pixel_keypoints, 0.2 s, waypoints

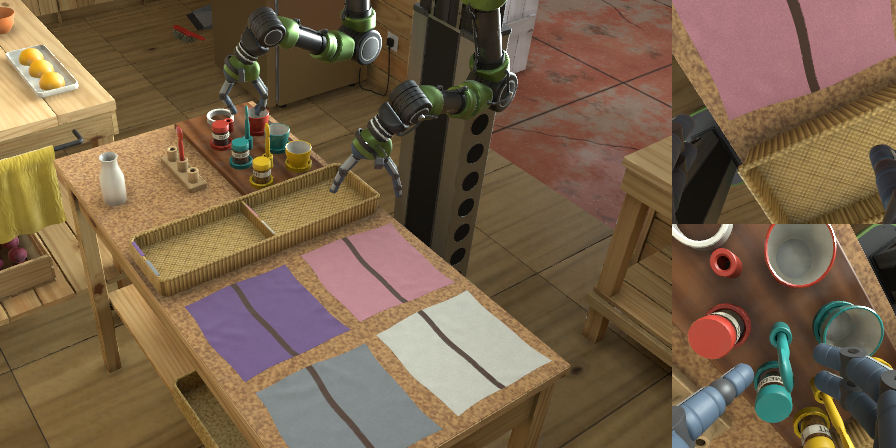R -236 -302 2072, 2 78 63, 100 -7 5, 45, tips 0 -32 145, 12 30 147, -12 30 147. L 70 -83 1831, -8 80 59, -99 -2 -12, 126, tips 0 75 145, 12 -74 147, -12 -74 147. Base. Camera 1183, 3 -79 -61

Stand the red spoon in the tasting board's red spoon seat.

R404253493t500500500i500500500m500500500 B500500500
